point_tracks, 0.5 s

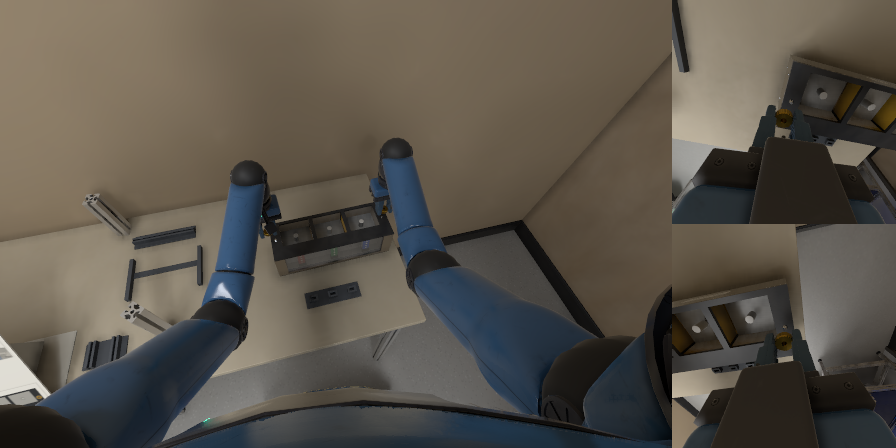R 145 -47 928, 0 55 83, 97 -21 14, 24. L -193 20 868, 0 55 83, 95 -26 17, 25. Base. Camera 908, 0 -55 -83
0: (388.7, 181.0, 0.828)
1: (376.0, 208.9, 0.925)
2: (389.8, 205.9, 0.931)
10: (257.9, 204.3, 0.768)
11: (274.5, 227.9, 0.871)
12: (258.9, 231.9, 0.864)
base: (0.000, 0.000, 0.000)

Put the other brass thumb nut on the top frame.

0: (388.7, 180.9, 0.828)
1: (379.7, 208.0, 0.927)
2: (386.0, 206.7, 0.930)
10: (264.5, 206.0, 0.783)
11: (275.9, 230.3, 0.884)
12: (268.9, 231.8, 0.881)
